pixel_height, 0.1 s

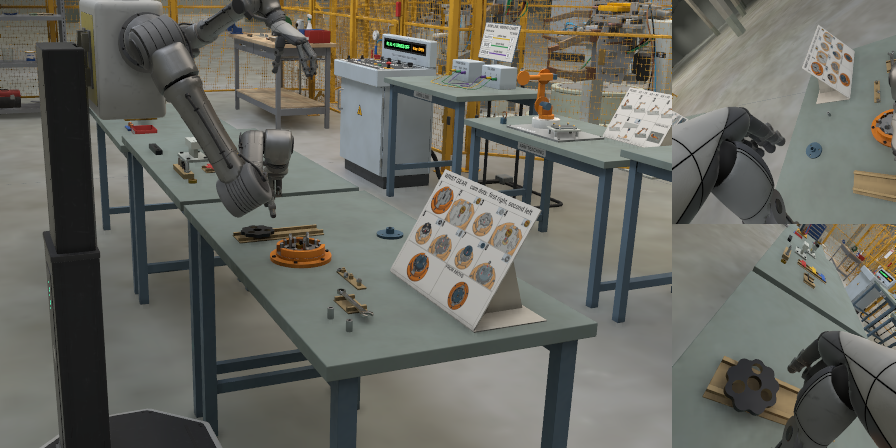R -181 640 2347, -1 100 -1, -17 1 99, 73, tips 9 -10 133, 16 112 134, 6 47 80, -11 43 71. L -129 277 2575, 0 100 0, -89 0 46, 104, tips 9 10 133, 25 -112 135, 6 -113 135, -11 -113 131. Base. Camera 743, 0 28 96, 100 -2 0

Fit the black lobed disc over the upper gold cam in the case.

R262207097501514499501t500501501i500500500m500500500r500500500 B500500500
